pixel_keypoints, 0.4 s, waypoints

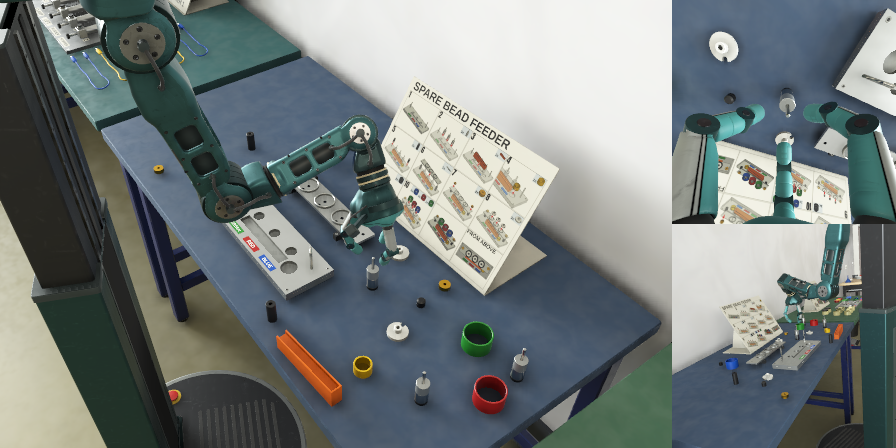R 78 47 1342, 1 73 68, -47 -60 65, 49, tips 0 -33 153, 29 17 152, -29 17 152. Base. Camera 1078, -1 -73 -69

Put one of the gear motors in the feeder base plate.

R536501537543579537526550532t500505500i497498500m503498500 B500500500
